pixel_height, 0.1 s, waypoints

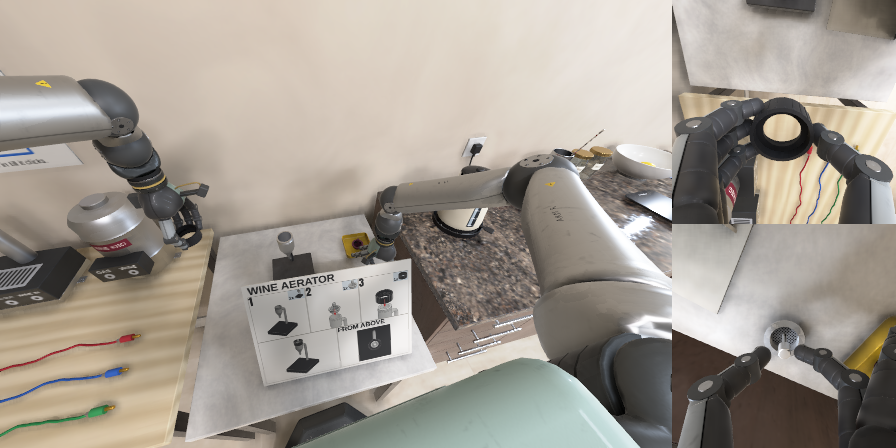R 153 685 460, 0 100 0, -73 0 69, 22, tips 0 -22 145, 23 99 132, 0 17 146, -23 99 132. L -374 415 376, 0 100 0, 24 0 -97, 51, tips 0 33 144, 23 -28 146, 0 -36 147, -23 -27 145. Base. Camera 734, 0 71 71, 100 0 0

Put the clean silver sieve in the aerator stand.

R377267047500499502502t500499500i500503497m500503501r500503497 L185234319500500500486t500473492i500511498m500520496r500512497 B500500500
